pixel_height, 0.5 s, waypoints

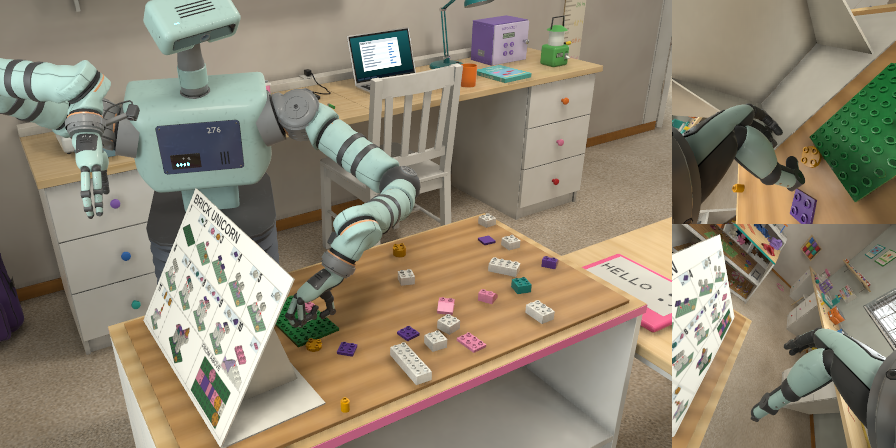R -425 465 1054, 0 100 -3, 15 -3 -99, 81, tips 13 -10 103, 18 89 104, 3 89 105. L -73 732 1045, -2 100 -1, 83 2 56, 23, tips 13 -15 90, 13 -64 91, 5 -36 63. Base. Camera 797, -2 45 89, 100 4 0

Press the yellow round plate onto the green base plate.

R100199332t500500500 L313333041499503499501t500500500i500501500m500500500 B500500500
